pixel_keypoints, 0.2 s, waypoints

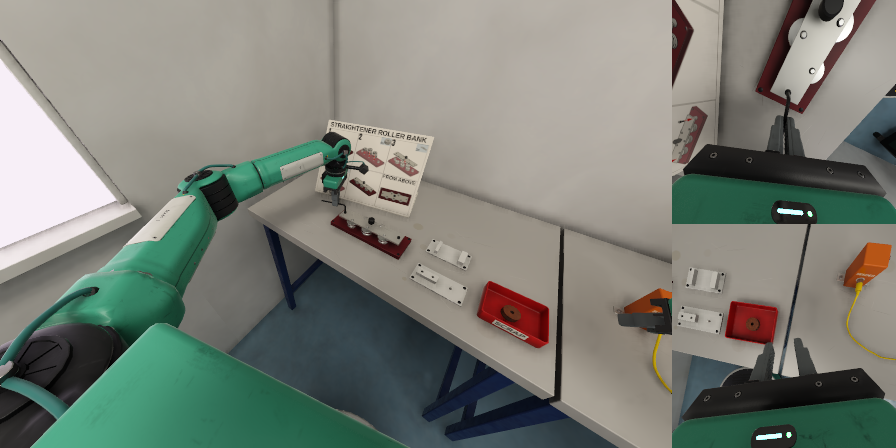R 526 171 384, 13 37 92, 96 20 -21, 30. L -1 -81 816, 0 73 69, -34 64 -68, 4. Base. Camera 580, 0 -73 -68

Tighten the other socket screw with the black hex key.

R888653500786641500821653500 L499422503498467507499464498 B500500501
